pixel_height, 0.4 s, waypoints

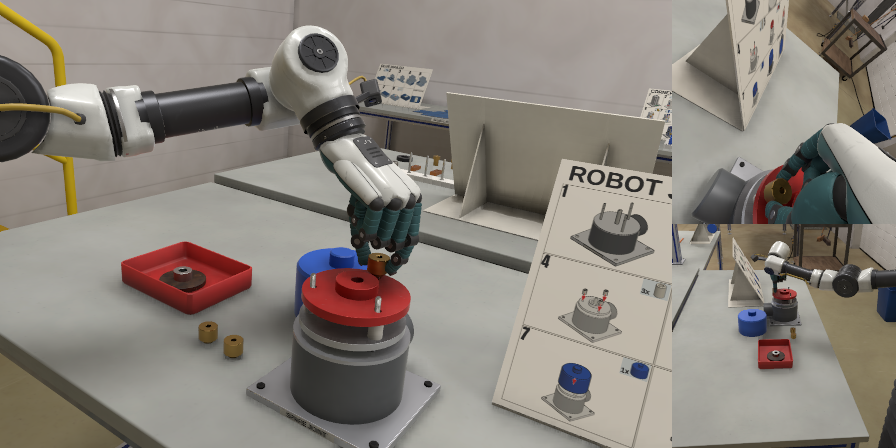R 65 233 557, 0 100 0, 80 0 -60, 9, tips 15 30 124, 16 64 125, 7 45 63, -11 43 56, -22 42 51. Base. Camera 387, 3 33 94, 100 -8 0

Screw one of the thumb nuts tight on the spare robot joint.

R377257154500500500507t500496500i500504500m500499500r500500500l501500501 B500500500
